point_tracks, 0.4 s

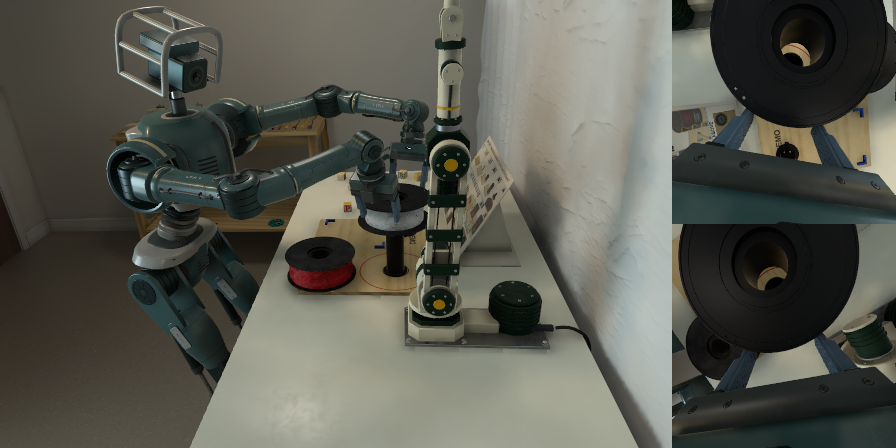R 112 -24 1302, 20 72 66, 89 14 -43, 81. L 202 -108 1459, -9 98 15, -89 -15 44, 80. Base. Camera 786, -6 -90 -44
0: (371.6, 176.4, 1.222)
1: (360.9, 210.8, 1.323)
2: (397.7, 216.1, 1.280)
10: (410.7, 142.6, 1.441)
11: (389.6, 183.2, 1.481)
12: (422.9, 187.2, 1.437)
base: (0.000, 0.000, 0.000)

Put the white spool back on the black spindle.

0: (371.5, 176.0, 1.225)
1: (361.5, 210.0, 1.327)
2: (397.8, 215.4, 1.283)
10: (409.7, 143.2, 1.437)
11: (388.6, 183.9, 1.477)
12: (421.6, 187.9, 1.432)
